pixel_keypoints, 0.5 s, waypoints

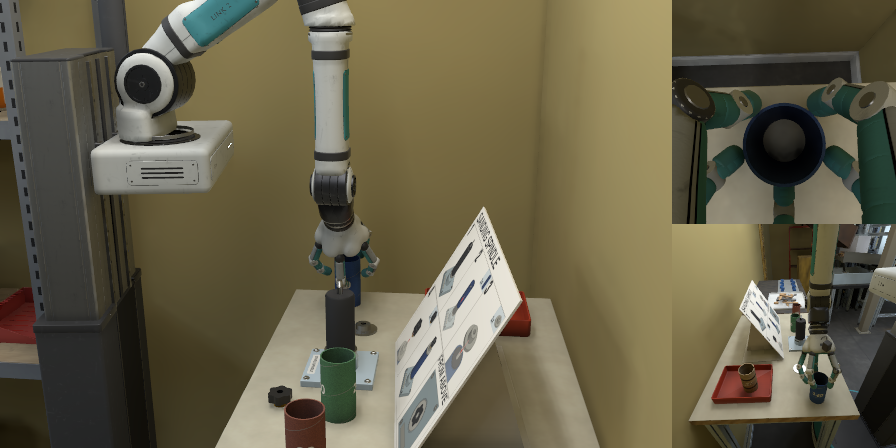R 23 85 1564, 11 62 78, 47 66 -59, 64, tips 0 -39 147, 38 -12 147, 23 33 147, -24 33 147, -38 -12 147. Camera 619, -2 -96 -29

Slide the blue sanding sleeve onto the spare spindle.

R504517502503555497517584507t500514495i479507493m488482493r511484494l520507493
